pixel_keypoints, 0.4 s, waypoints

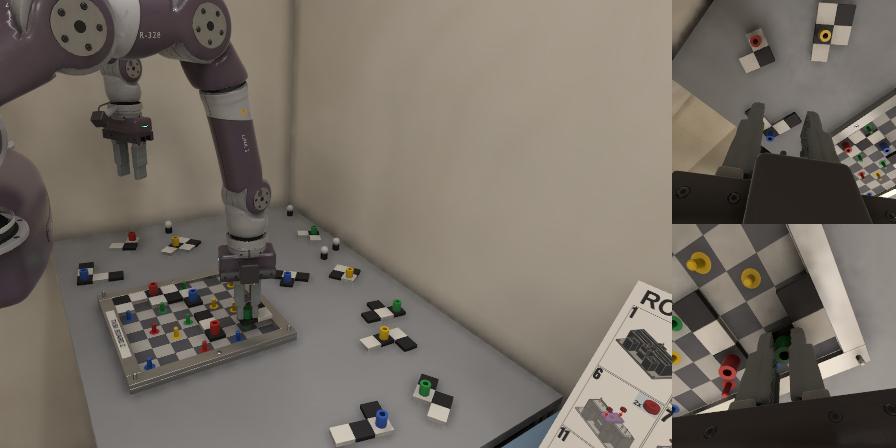R -162 156 862, -7 92 38, 96 -5 28, 15. L -455 -117 1054, -7 92 39, 93 20 -31, 36. Base. Camera 533, 7 -92 -39

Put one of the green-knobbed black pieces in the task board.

R411539502405629505416627500 B500500500
